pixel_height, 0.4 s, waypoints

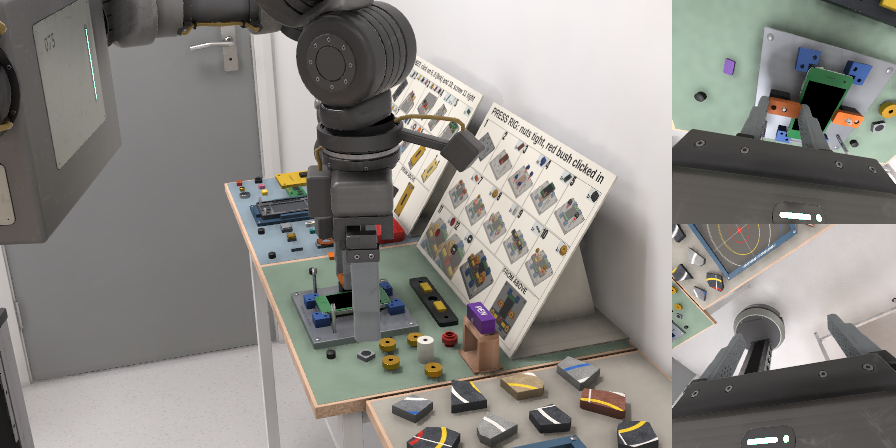R 9 357 693, 0 100 0, -2 0 -100, 110. L -15 650 1327, 0 100 0, 25 0 -97, 40. Base. Camera 699, -2 39 92, 100 5 0

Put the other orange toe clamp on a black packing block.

R365291343500500500500 L345278043500500499461 B500500500
